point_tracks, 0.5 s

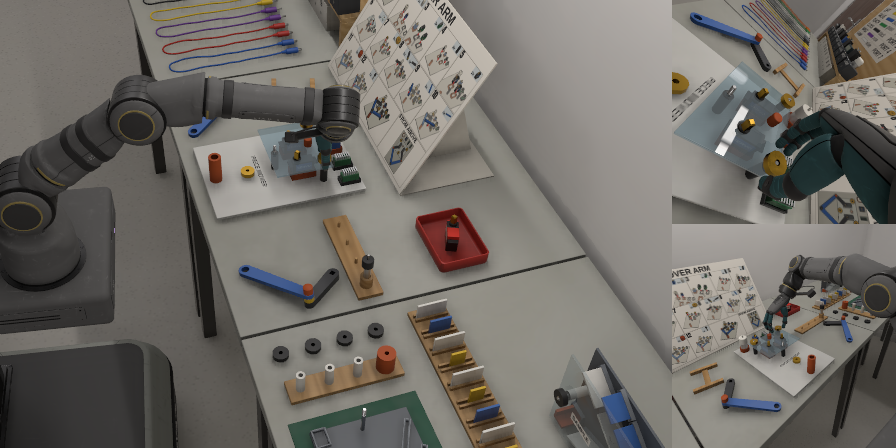R -20 -123 1637, -3 71 71, -6 -71 70, 36, tips 13 15 104, 18 64 106, 4 64 105. Camera 1134, 4 -71 -71
0: (325.5, 101.6, 1.552)
1: (324.5, 165.1, 1.617)
2: (322.8, 144.7, 1.657)
3: (0.013, 0.015, 0.104)
4: (0.018, 0.064, 0.106)
5: (0.004, 0.064, 0.105)

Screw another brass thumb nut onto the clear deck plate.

0: (325.5, 101.6, 1.552)
1: (324.4, 162.5, 1.622)
2: (323.1, 147.2, 1.652)
3: (0.013, 0.018, 0.104)
4: (0.018, 0.050, 0.106)
5: (0.004, 0.054, 0.105)
